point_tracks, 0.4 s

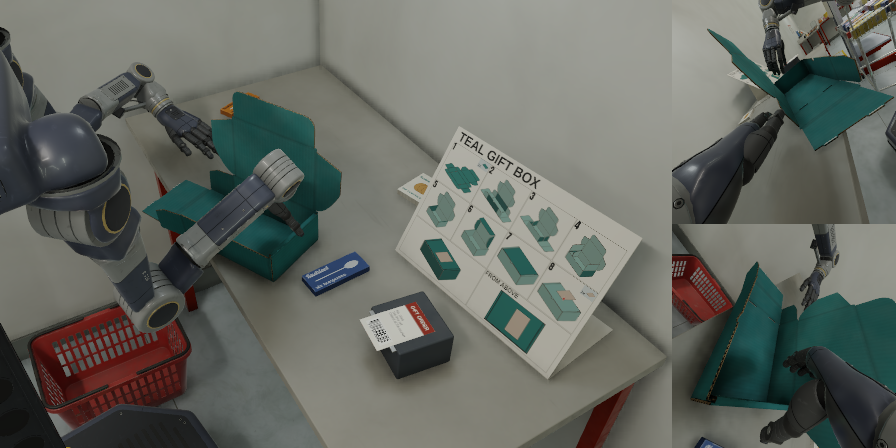R -105 -13 1332, 33 58 74, -55 -52 65, 90, tips 15 -6 124, 21 99 126, 4 99 125, -13 100 122, -28 100 105. L -363 -163 1624, 25 83 49, -78 -13 62, 30, tips 56 -104 74, 27 -143 97, 5 -153 102, -17 -145 97, -40 -121 88. Base. Camera 1774, 0 -75 -66
0: (260.3, 179.7, 1.243)
1: (298.1, 230.5, 1.296)
2: (271.4, 203.2, 1.368)
3: (0.015, -0.006, 0.124)
4: (0.021, 0.099, 0.126)
5: (0.004, 0.099, 0.125)
6: (-0.013, 0.100, 0.122)
7: (-0.028, 0.100, 0.105)
10: (173.4, 114.9, 1.565)
11: (185.0, 157.8, 1.639)
12: (197.6, 159.1, 1.608)
13: (0.056, -0.104, 0.074)
14: (0.027, -0.143, 0.097)
15: (0.005, -0.153, 0.102)
16: (-0.017, -0.145, 0.097)
17: (-0.040, -0.121, 0.088)
base: (0.000, 0.000, 0.000)

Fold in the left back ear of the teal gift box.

0: (256.2, 171.0, 1.259)
1: (281.1, 230.1, 1.302)
2: (267.6, 197.9, 1.381)
6: (-0.013, 0.099, 0.121)
7: (-0.028, 0.099, 0.105)
10: (173.3, 114.9, 1.564)
11: (184.9, 157.9, 1.639)
12: (197.6, 159.2, 1.608)
13: (0.056, -0.104, 0.075)
15: (0.004, -0.153, 0.102)
16: (-0.017, -0.144, 0.098)
17: (-0.040, -0.120, 0.088)
